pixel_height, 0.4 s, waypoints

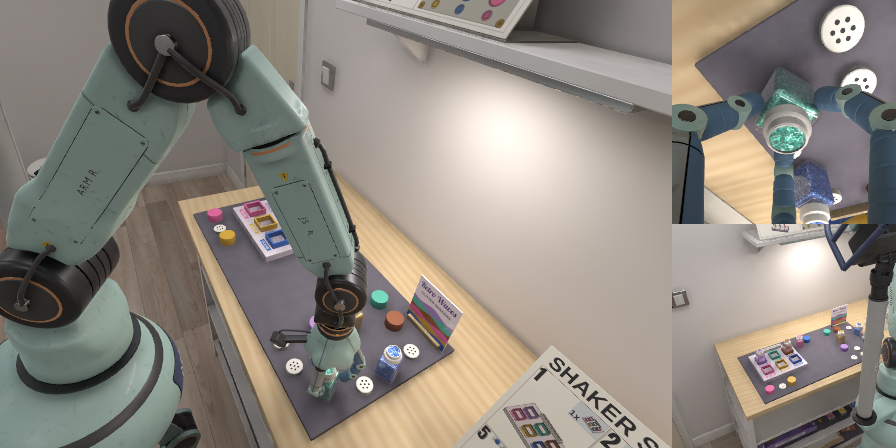R 48 623 361, 0 100 0, 43 0 90, 47, tips 0 -27 147, 30 17 146, -28 16 147. Base. Camera 685, 6 60 80, 99 -10 0

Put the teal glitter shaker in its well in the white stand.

R326375062500500500481t500507497i491495497m510495497 B500500500
